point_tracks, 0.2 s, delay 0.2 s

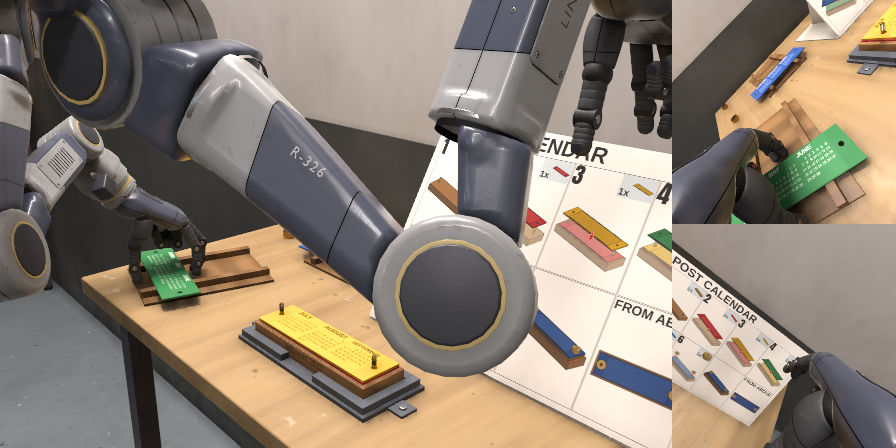R 239 -78 573, 1 94 33, 77 -21 60, 96, tips 15 -12 123, 24 105 124, 6 106 125, -10 40 66, -22 39 60. L -264 73 1069, 1 94 33, -91 15 -39, 74, tips 15 -2 125, 24 -91 126, 6 -91 126, -10 -41 66, -21 -39 59. Base. Camera 441, -1 -94 -33
0: (641.2, -22.8, 0.533)
1: (581.9, 139.5, 0.538)
2: (655.0, 120.9, 0.608)
3: (0.015, -0.012, 0.123)
4: (0.024, 0.105, 0.124)
5: (0.006, 0.106, 0.125)
6: (-0.010, 0.040, 0.066)
7: (-0.022, 0.039, 0.060)
10: (158.7, 196.0, 1.029)
11: (135.0, 274.9, 1.051)
12: (195.5, 264.5, 1.088)
13: (0.015, -0.002, 0.125)
14: (0.024, -0.091, 0.126)
15: (0.006, -0.091, 0.126)
16: (-0.010, -0.041, 0.066)
17: (-0.021, -0.039, 0.059)
base: (0.000, 0.000, 0.000)

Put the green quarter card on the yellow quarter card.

0: (641.0, -23.0, 0.533)
1: (581.8, 139.4, 0.538)
2: (655.0, 120.8, 0.607)
5: (0.005, 0.106, 0.125)
7: (-0.021, 0.039, 0.060)
10: (158.8, 194.8, 1.029)
11: (139.0, 273.0, 1.052)
12: (191.8, 264.1, 1.084)
13: (0.015, -0.008, 0.125)
14: (0.023, -0.084, 0.126)
15: (0.006, -0.083, 0.126)
16: (-0.010, -0.040, 0.065)
17: (-0.021, -0.039, 0.060)
